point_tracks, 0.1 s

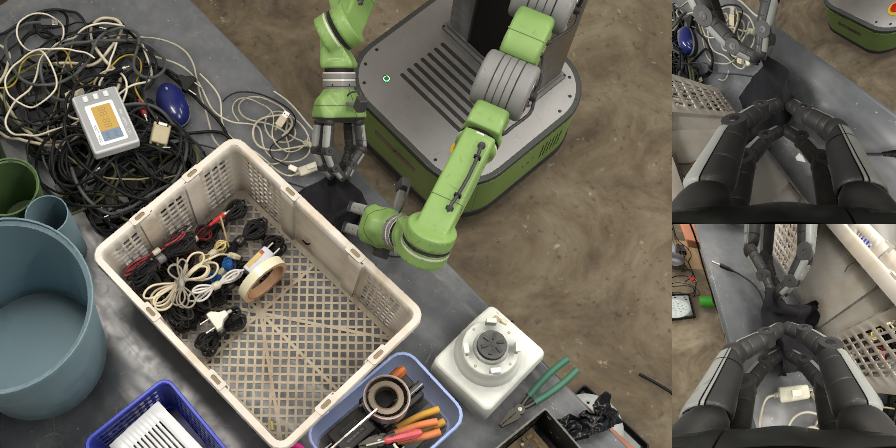R 5 -94 1944, 0 99 13, -86 6 -50, 0, tips 18 -5 147, 18 5 148, -18 7 149, -18 -7 149. L 39 -6 1906, -41 -13 90, 86 28 43, 0, tips 18 8 148, 18 -7 148, -18 -5 149, -18 5 148. Camera 1795, 1 -41 -91
0: (338.0, 103.7, 1.929)
1: (342.7, 170.5, 1.949)
2: (333.1, 170.9, 1.939)
3: (0.018, -0.005, 0.147)
4: (0.018, 0.005, 0.148)
5: (-0.018, 0.007, 0.149)
6: (-0.018, -0.007, 0.149)
10: (388.0, 228.8, 1.798)
11: (362.0, 221.2, 1.911)
12: (352.4, 217.9, 1.902)
13: (0.018, 0.008, 0.148)
14: (0.018, -0.007, 0.148)
15: (-0.018, -0.005, 0.149)
16: (-0.018, 0.005, 0.148)

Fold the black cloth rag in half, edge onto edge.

0: (337.1, 103.7, 1.926)
1: (341.8, 170.6, 1.946)
2: (332.2, 171.0, 1.936)
3: (0.018, 0.011, 0.139)
4: (0.018, -0.021, 0.134)
5: (-0.018, -0.020, 0.135)
6: (-0.018, 0.021, 0.134)
10: (386.1, 228.7, 1.795)
11: (360.1, 221.3, 1.908)
12: (350.3, 218.0, 1.899)
13: (0.018, -0.004, 0.143)
14: (0.018, 0.008, 0.141)
15: (-0.018, 0.011, 0.140)
16: (-0.018, -0.011, 0.140)
